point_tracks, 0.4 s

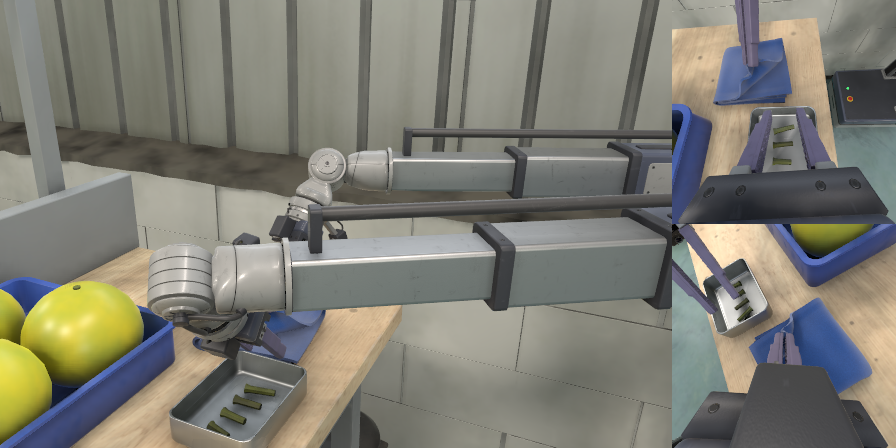R -109 124 880, -40 89 -22, -57 -5 82, 3. L -98 163 754, 22 45 87, 94 14 -31, 35. Camera 1402, 1 -94 -35
0: (296.9, 233.4, 0.907)
1: (268.9, 303.5, 0.871)
2: (261.9, 301.1, 0.890)
10: (227.5, 318.0, 0.650)
11: (280.8, 349.6, 0.745)
12: (243.4, 340.9, 0.762)

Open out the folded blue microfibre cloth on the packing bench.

0: (298.0, 224.3, 0.934)
1: (258.7, 286.4, 0.903)
2: (257.5, 285.8, 0.922)
10: (251.3, 304.4, 0.695)
11: (296.1, 342.6, 0.787)
12: (259.7, 335.7, 0.803)
